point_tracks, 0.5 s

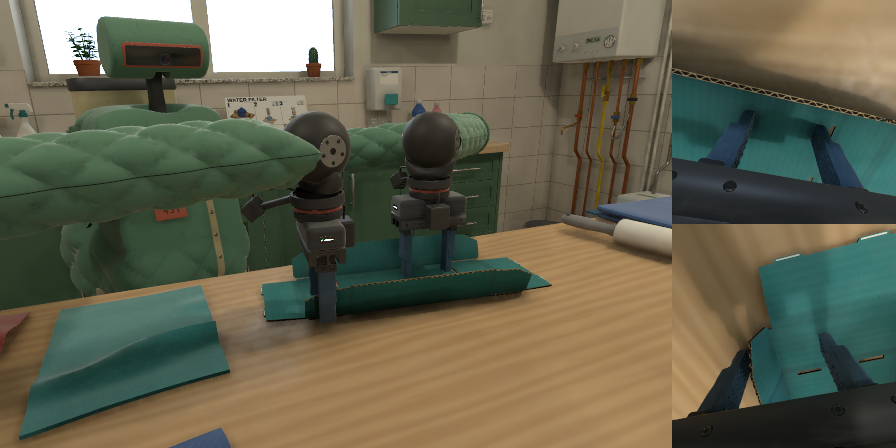R -19 104 599, 3 95 31, -21 -29 93, 70. L 152 70 727, 3 96 29, 98 -9 20, 60. Base. Camera 295, -3 -96 -29
0: (317.4, 214.9, 0.562)
1: (327.5, 313.7, 0.557)
2: (315.5, 284.0, 0.641)
10: (427.8, 195.1, 0.692)
11: (447.2, 262.2, 0.735)
12: (403.0, 267.3, 0.719)
base: (0.000, 0.000, 0.000)

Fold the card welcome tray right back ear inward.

0: (329.8, 205.2, 0.625)
1: (339.2, 294.0, 0.618)
2: (326.8, 270.3, 0.702)
10: (428.8, 204.0, 0.695)
11: (448.0, 270.5, 0.738)
12: (403.9, 275.8, 0.721)
